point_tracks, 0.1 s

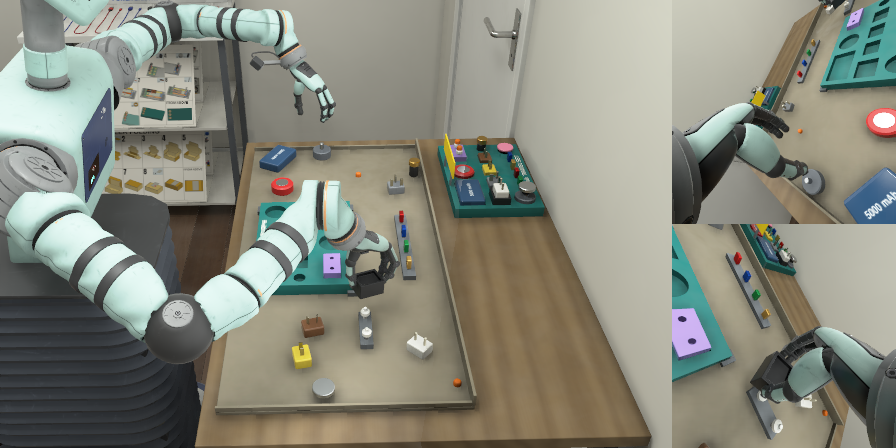R 57 92 1202, -2 83 55, 91 -21 35, 41, tips 13 10 105, 17 63 106, 3 63 105. L -53 -248 1566, 1 81 59, -86 -29 42, 49, tips 13 -8 105, 18 -70 106, 4 -70 106. Base. Camera 1670, -1 -81 -59
0: (371.8, 218.1, 1.135)
1: (352.2, 280.4, 1.191)
2: (383.8, 272.3, 1.212)
3: (0.013, 0.010, 0.105)
4: (0.017, 0.063, 0.106)
5: (0.003, 0.063, 0.105)
10: (309.5, 62.3, 1.495)
11: (298.4, 109.2, 1.581)
12: (324.4, 116.1, 1.552)
13: (0.013, -0.008, 0.105)
14: (0.018, -0.070, 0.106)
15: (0.004, -0.070, 0.106)
base: (0.000, 0.000, 0.000)

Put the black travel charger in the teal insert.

0: (361.4, 205.0, 1.165)
1: (346.8, 266.7, 1.220)
2: (368.3, 258.9, 1.242)
3: (0.014, 0.030, 0.101)
4: (0.017, 0.049, 0.103)
5: (0.004, 0.056, 0.104)
10: (309.5, 62.3, 1.495)
11: (298.3, 109.2, 1.580)
12: (324.5, 116.1, 1.552)
14: (0.018, -0.069, 0.106)
15: (0.004, -0.071, 0.106)
